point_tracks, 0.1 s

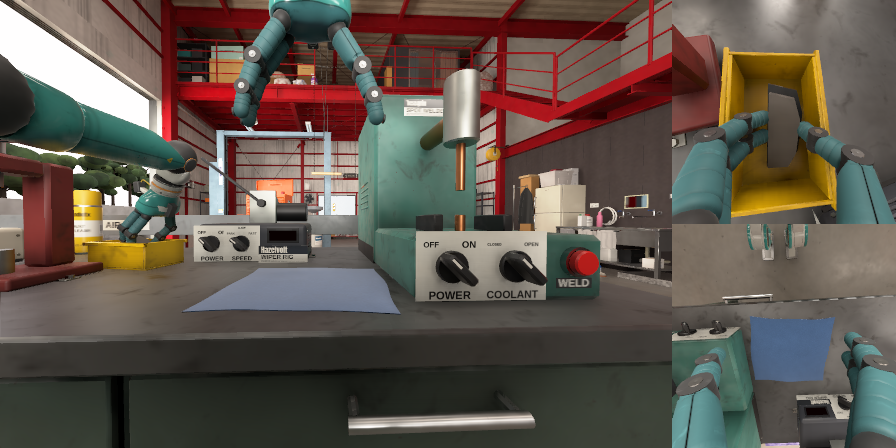R -28 -129 256, 0 100 2, -100 0 -4, 126, tips 0 -75 146, 12 74 147, -12 74 147. L -471 46 559, -51 83 23, 28 -9 96, 29, tips 0 23 145, 12 -23 147, -12 -23 147. Camera 931, 0 -100 -2
0: (309.7, 0.8, 0.254)
1: (374.0, 110.0, 0.259)
2: (244.5, 107.5, 0.253)
3: (0.000, -0.075, 0.146)
4: (0.012, 0.074, 0.147)
5: (-0.012, 0.074, 0.147)
10: (160.6, 200.2, 0.531)
11: (154.7, 240.0, 0.582)
12: (133.3, 243.3, 0.535)
13: (0.000, 0.023, 0.145)
14: (0.012, -0.023, 0.147)
15: (-0.012, -0.023, 0.147)

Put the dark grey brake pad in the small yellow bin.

0: (309.8, 0.5, 0.254)
1: (374.1, 109.8, 0.259)
2: (244.4, 107.3, 0.253)
10: (160.3, 200.1, 0.530)
11: (155.0, 239.9, 0.582)
12: (132.3, 243.5, 0.533)
13: (0.000, 0.025, 0.145)
14: (0.012, -0.025, 0.147)
15: (-0.012, -0.025, 0.147)
